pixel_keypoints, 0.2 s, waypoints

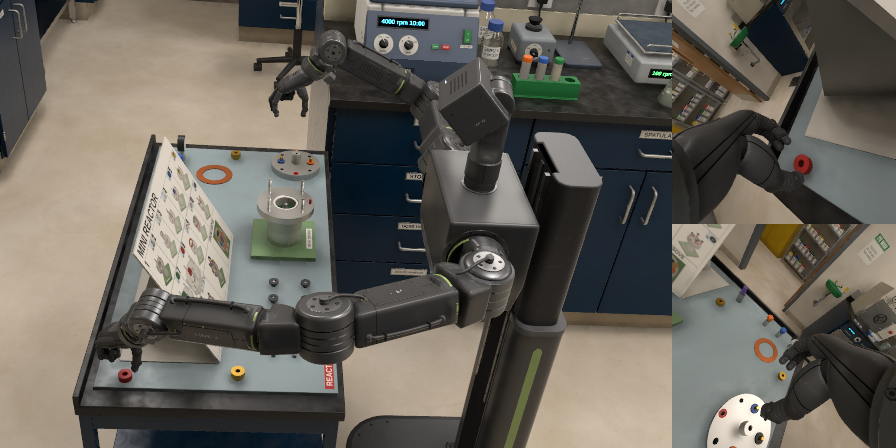R -117 -283 2029, -8 81 58, -100 -4 -9, 54, tips 12 5 105, 20 72 105, 5 72 105, -8 34 55, -18 33 50. L -394 254 1485, -8 82 57, 84 37 -40, 37, tips 13 -14 105, 20 -64 105, 5 -64 105, -8 -34 55, -17 -33 50. Base. Camera 1146, 8 -82 -57

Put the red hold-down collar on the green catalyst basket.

R455267500t500500500i500500501m500501500l500500500 L284641507299721507279703506t500500500i500500500m500499500r500500499l500500500 B500500500
